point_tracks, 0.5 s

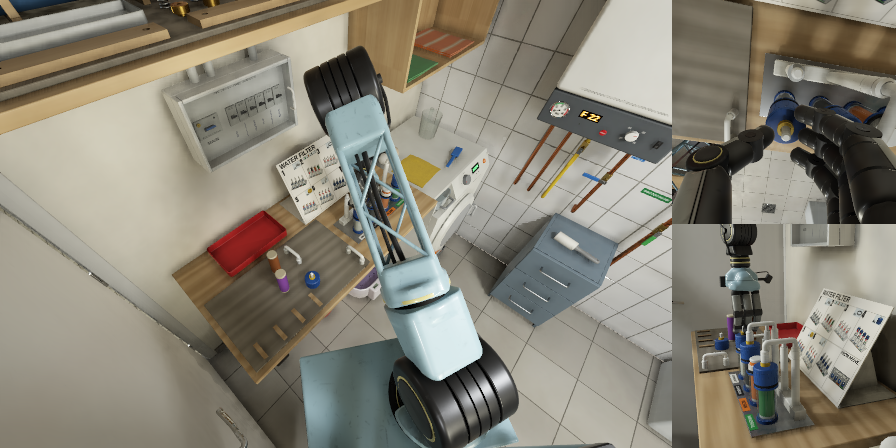R 100 -86 1164, 1 62 79, 61 -62 49, 29, tips 0 -24 175, 30 21 178, 0 28 178, -30 20 178. Camera 1045, 0 -62 -78
0: (361.7, 179.7, 1.070)
1: (356.3, 205.2, 1.152)
2: (363.2, 198.1, 1.176)
3: (0.000, -0.024, 0.175)
4: (0.030, 0.021, 0.178)
5: (0.000, 0.028, 0.178)
6: (-0.030, 0.020, 0.178)

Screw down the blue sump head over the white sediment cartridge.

0: (363.0, 179.9, 1.070)
1: (363.2, 205.6, 1.152)
2: (358.6, 198.2, 1.177)
5: (0.000, 0.023, 0.178)
6: (-0.030, 0.021, 0.178)
